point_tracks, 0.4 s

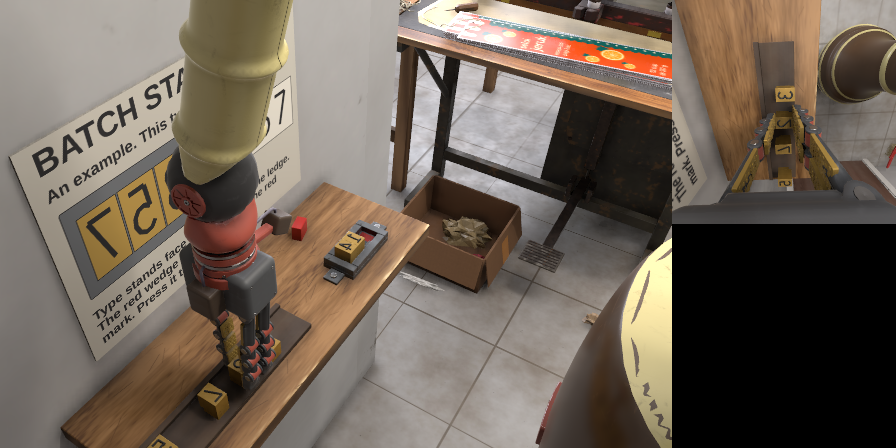R -112 163 761, 0 74 67, 84 37 -41, 28. Camera 1476, 0 -74 -67
0: (231.3, 291.3, 0.681)
1: (227.1, 349.3, 0.771)
2: (257.8, 367.2, 0.751)

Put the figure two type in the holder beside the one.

0: (229.7, 275.4, 0.666)
1: (227.7, 337.5, 0.754)
2: (255.1, 353.2, 0.737)
